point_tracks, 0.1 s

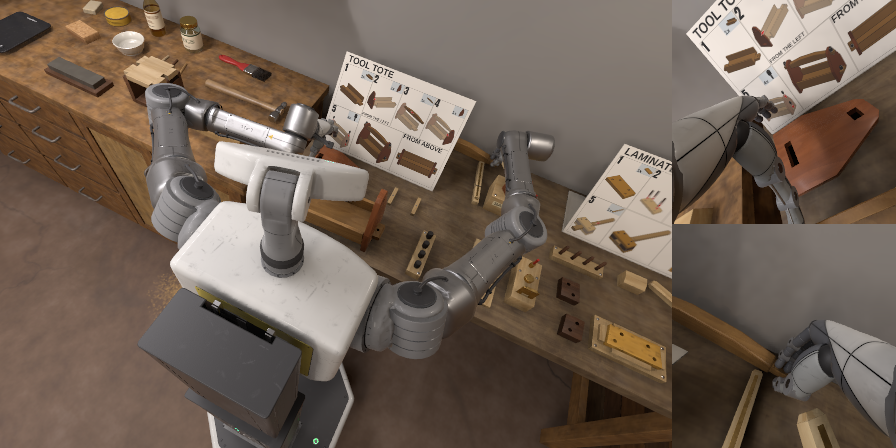R 546 -218 1300, -27 44 86, 44 -74 51, 15, tips 16 35 134, 25 65 135, 6 67 136, -12 67 131. L -48 -224 1189, -10 54 84, -43 73 -52, 104, tips 6 33 119, 25 -135 119, 7 -135 120, -12 -135 116. Base. Camera 1815, 10 -54 -84
0: (517.9, 137.5, 1.197)
1: (492.8, 162.9, 1.291)
2: (495.1, 156.3, 1.309)
3: (0.016, 0.035, 0.134)
4: (0.025, 0.065, 0.135)
5: (0.006, 0.067, 0.136)
6: (-0.012, 0.067, 0.131)
10: (322.5, 122.6, 1.089)
11: (310.4, 164.4, 1.156)
12: (328.4, 139.5, 1.221)
13: (0.006, 0.033, 0.119)
14: (0.025, -0.135, 0.119)
15: (0.007, -0.135, 0.120)
16: (-0.012, -0.135, 0.116)
base: (0.000, 0.000, 0.000)

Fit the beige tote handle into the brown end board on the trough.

0: (524.7, 142.2, 1.195)
1: (499.6, 167.1, 1.291)
2: (502.1, 160.0, 1.308)
5: (0.006, 0.070, 0.137)
10: (322.6, 122.5, 1.089)
11: (310.5, 164.4, 1.157)
12: (328.5, 139.4, 1.222)
14: (0.025, -0.135, 0.120)
16: (-0.011, -0.135, 0.116)
